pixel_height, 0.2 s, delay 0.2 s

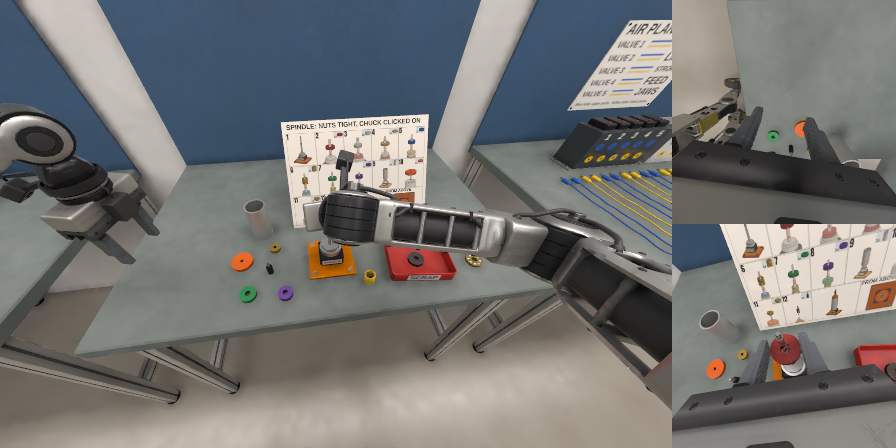R -14 329 358, -15 64 75, 98 0 20, 41. L -371 329 267, 0 100 0, 10 0 99, 58. Base. Head 0 46. Camera 509, 0 72 70, 100 0 0

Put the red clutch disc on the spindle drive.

R329213171500500500487 L138242181 E499500
